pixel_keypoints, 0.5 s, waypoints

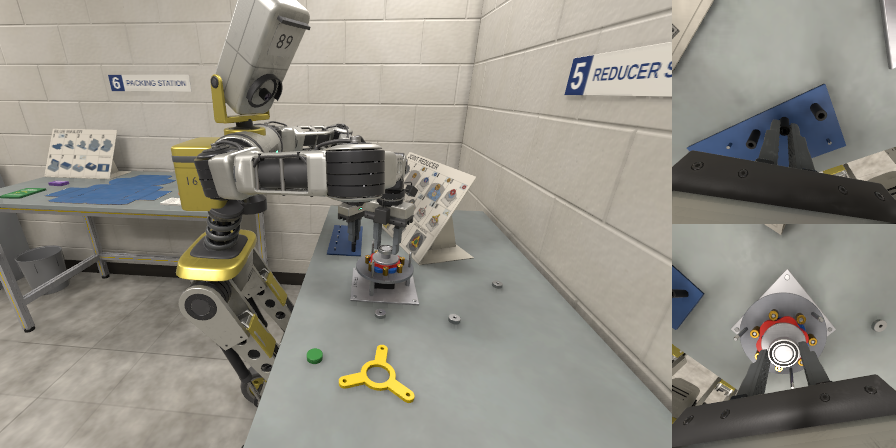R 129 58 829, -1 93 38, 81 22 -54, 41. L 60 43 1085, -1 92 38, -70 27 -66, 13. Base. Camera 485, 1 -93 -38

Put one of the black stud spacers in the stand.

R551476508540538505558545511 L518467500514520503519517497 B500500500
